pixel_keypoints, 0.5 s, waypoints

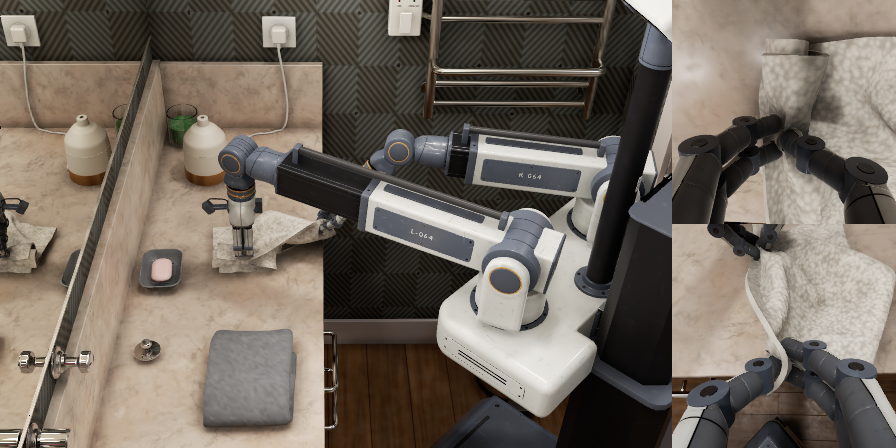R -25 1 1925, -65 66 38, -5 -54 84, 0, tips 0 -6 146, 12 5 147, -12 5 147. L -198 53 1915, -1 78 63, -2 -63 78, 0, tips 0 5 143, 12 -9 145, -12 -8 145. Camera 1308, 1 -78 -63

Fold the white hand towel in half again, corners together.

R524450500488511499488501502t500534477i500473484m500474485 L406483503409541504409553502t500476484i500521488m500521488
